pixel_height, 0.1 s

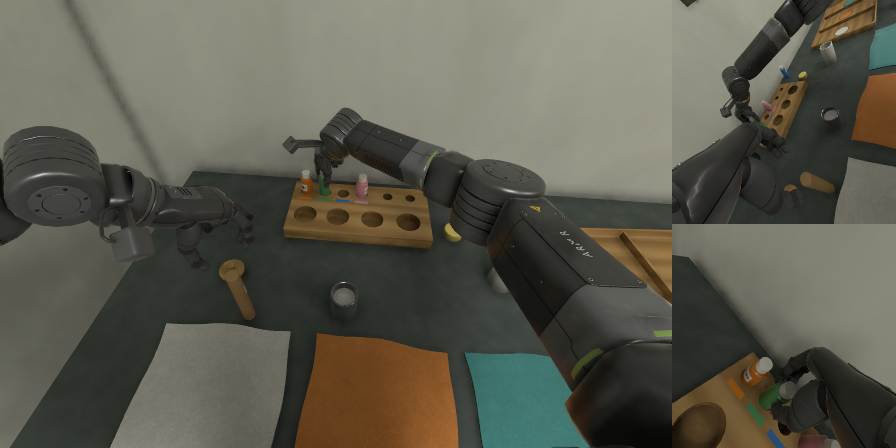R -25 511 622, -1 100 0, -23 0 97, 22, tips 14 27 124, 24 64 125, 6 63 125, -10 43 56, -22 42 51. L -170 377 283, 1 100 0, -72 0 -69, 52, tips 15 -13 125, 24 -80 125, 6 -80 125, -10 -40 66, -21 -39 59. Base. Head -11 46. Camera 590, 1 74 67, 100 -1 0

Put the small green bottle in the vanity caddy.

R324180073500500500485t503520494i497488497m500492497r500500500l501499501 L222250214500500500501t500501499i500500500m500500500r500500499l500500499 B500500500
